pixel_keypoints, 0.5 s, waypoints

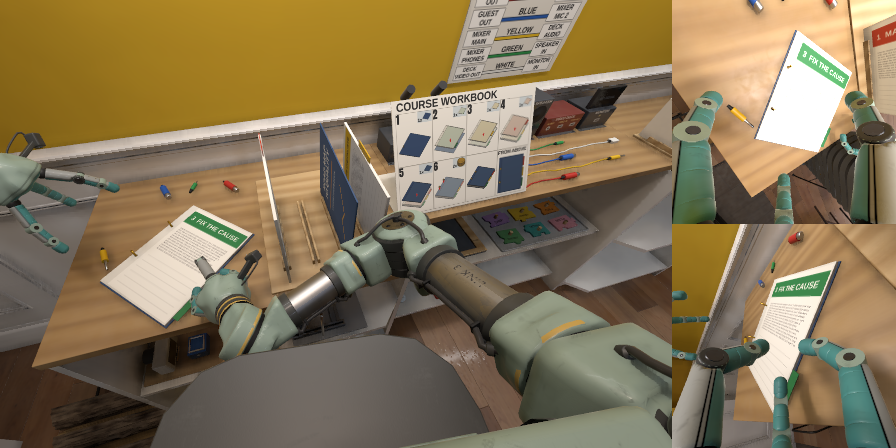R -264 108 596, -59 -24 77, 29 82 49, 47, tips 0 -28 146, 24 14 147, -37 16 146. L -523 -27 579, 38 47 80, 81 -59 -4, 142, tips 0 82 147, 71 -41 147, -71 -41 147. Base. Head -9 49. Camera 587, 0 -66 -75

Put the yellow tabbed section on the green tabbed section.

R359498047341479170377512167t500500499i500500500m512499500 L168426500t500500500i500500500m500500500 B500500500
